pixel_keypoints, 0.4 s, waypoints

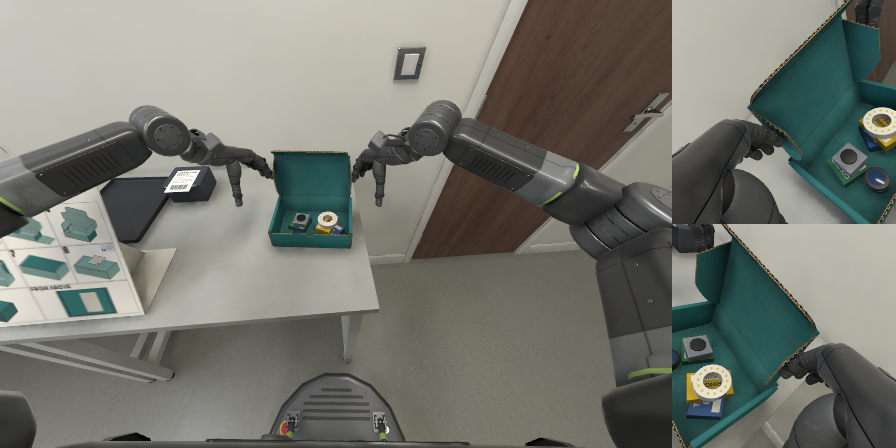R 77 -93 575, -16 71 69, -47 -67 58, 96, tips 16 -12 123, 21 95 126, 4 106 126, -13 107 122, -28 104 102. L -208 -93 575, 17 69 70, -46 68 -57, 96, tips 15 12 123, 21 -106 124, 4 -106 125, -12 -107 122, -28 -104 102. Base. Camera 1385, 0 -67 -75

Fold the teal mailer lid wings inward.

R541379500541465504517428496t500500501i501503499m500500500r500500500l500500500 L397380501403467500433427500t500500500i501504502m500500500r500501500l500500500 B500500500
